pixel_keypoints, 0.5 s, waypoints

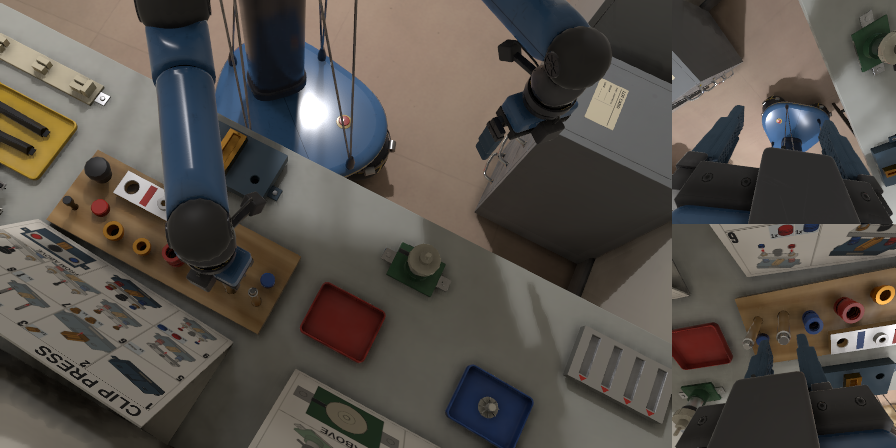R -175 75 888, -6 30 95, -89 -46 9, 32. L 283 -136 914, -7 30 95, -93 33 -17, 94. Base. Camera 1011, 7 -31 -95

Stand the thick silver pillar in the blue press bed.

R380552544399586540382573538 L705316500 B500500500
